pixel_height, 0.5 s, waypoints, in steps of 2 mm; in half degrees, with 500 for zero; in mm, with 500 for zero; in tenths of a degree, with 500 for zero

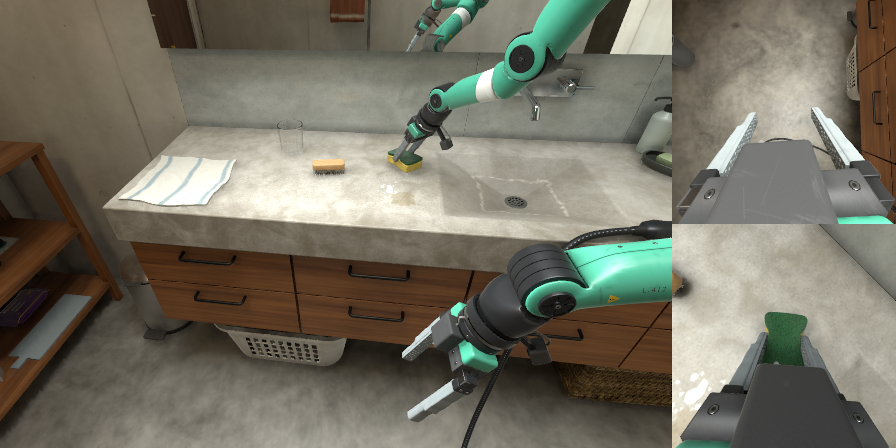R 191 552 1032, -29 86 42, 82 0 57, 48. L 100 519 289, -48 88 3, 5 0 100, 80. Base. Camera 1482, -1 62 79, 100 2 0

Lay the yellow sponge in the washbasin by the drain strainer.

R402156461500500500499 L413383478 B500500500
